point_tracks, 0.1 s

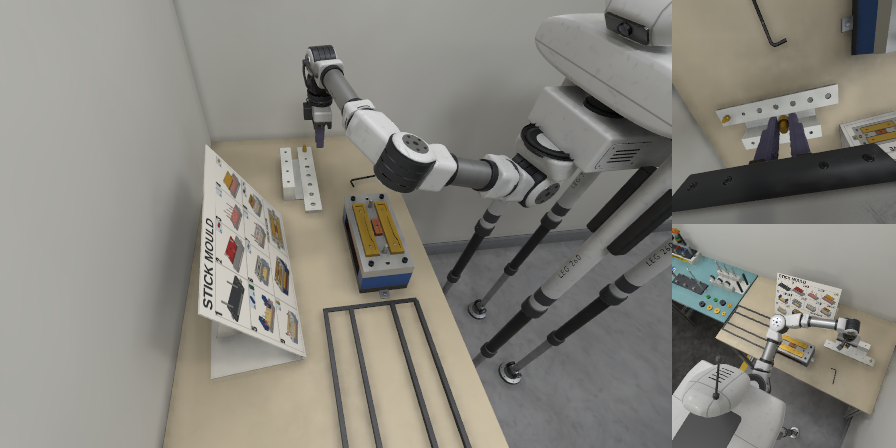R -48 -240 946, -6 67 74, 16 74 -65, 14. Base. Camera 1564, 5 -67 -74
0: (319.4, 101.0, 0.857)
1: (317.8, 136.7, 0.957)
2: (319.3, 143.6, 0.935)
base: (0.000, 0.000, 0.000)

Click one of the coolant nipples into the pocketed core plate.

0: (330.3, 114.1, 0.815)
1: (328.1, 151.6, 0.911)
2: (329.2, 156.0, 0.897)
